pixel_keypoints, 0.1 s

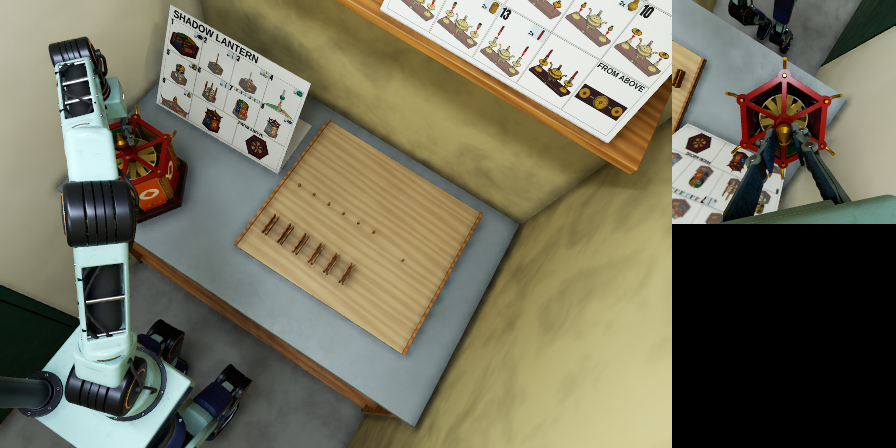R -499 -199 1150, -12 34 93, -97 18 -19, 27. Base. Camera 1321, 12 -33 -93

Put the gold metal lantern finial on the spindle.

R269329504290371501281372506 B500500500
